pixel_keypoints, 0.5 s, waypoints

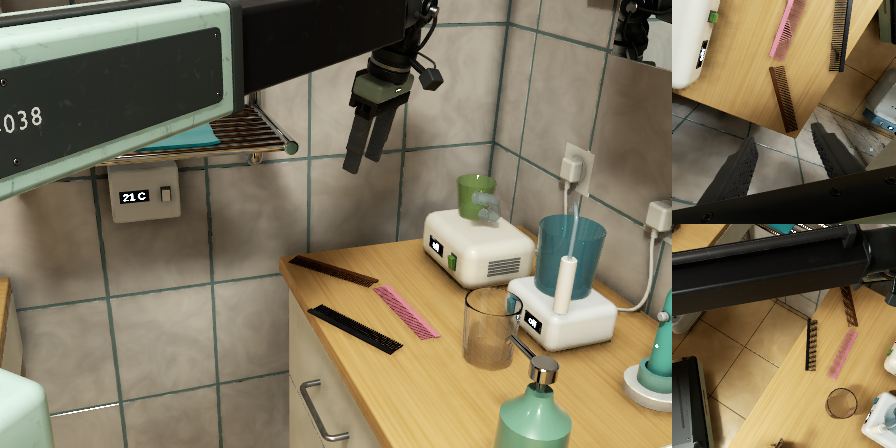R 44 -106 1138, -23 83 51, -52 33 -78, 62. Camera 584, 3 -91 -41

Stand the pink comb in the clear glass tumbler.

R543417547534496544510521546
